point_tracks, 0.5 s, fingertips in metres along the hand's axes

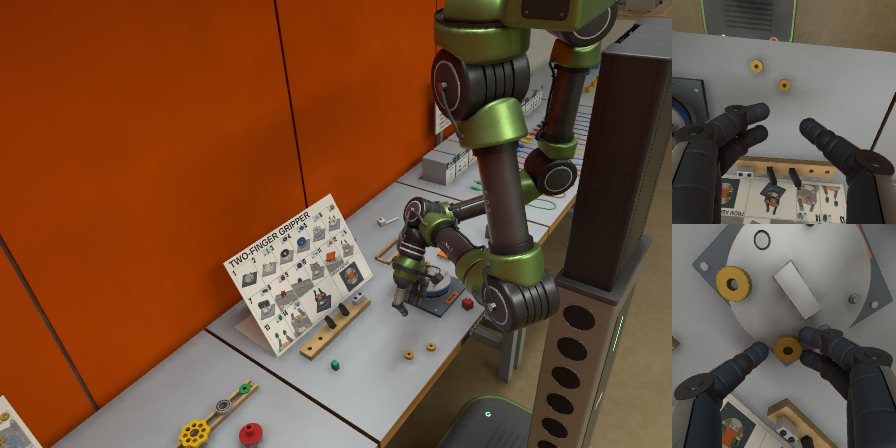R 230 147 1548, 11 82 56, 32 51 -80, 27, tips 0 -23 146, 12 22 147, -12 22 146. L 181 199 1274, 10 82 56, -64 48 -60, 27, tips 0 23 145, 12 -21 146, -12 -22 147. Base. Camera 1883, -10 -82 -56
0: (411.1, 240.2, 1.481)
1: (408.8, 267.9, 1.567)
2: (415.7, 277.2, 1.529)
3 thumb: (0.000, -0.023, 0.146)
4 index: (0.012, 0.022, 0.147)
5 middle: (-0.012, 0.022, 0.146)
10: (407.7, 266.1, 1.207)
11: (403.4, 309.8, 1.260)
12: (414.1, 298.7, 1.288)
13 thumb: (0.000, 0.023, 0.145)
14 index: (0.012, -0.021, 0.146)
15 middle: (-0.012, -0.022, 0.147)
base: (0.000, 0.000, 0.000)

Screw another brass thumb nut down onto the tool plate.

0: (411.3, 240.3, 1.481)
1: (409.7, 269.2, 1.562)
2: (414.8, 276.1, 1.534)
3 thumb: (0.000, -0.015, 0.146)
4 index: (0.012, 0.018, 0.147)
5 middle: (-0.012, 0.015, 0.146)
10: (407.7, 266.2, 1.207)
11: (403.4, 309.9, 1.260)
12: (414.1, 298.8, 1.288)
